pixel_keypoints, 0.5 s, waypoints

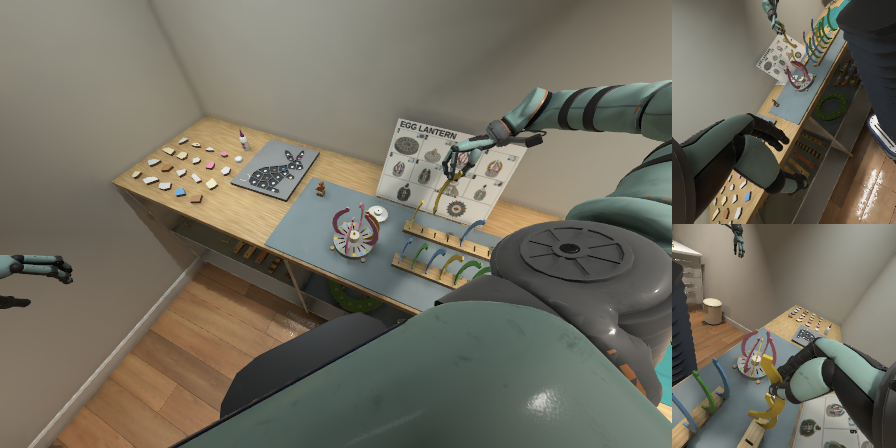R 308 -125 587, -18 83 53, -93 -32 18, 2, tips 12 31 105, 18 44 106, 4 47 105. L -497 111 380, 1 57 82, -71 59 -39, 46, tips 12 -10 104, 18 -69 106, 3 -69 106. Base. Head -25 55. Camera 710, 0 -57 -82

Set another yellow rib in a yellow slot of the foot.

R594318456581399457575398452t501503500i500497499m500499500 L122550501182618499233574504t500500500i500500500m500500500 B500500500
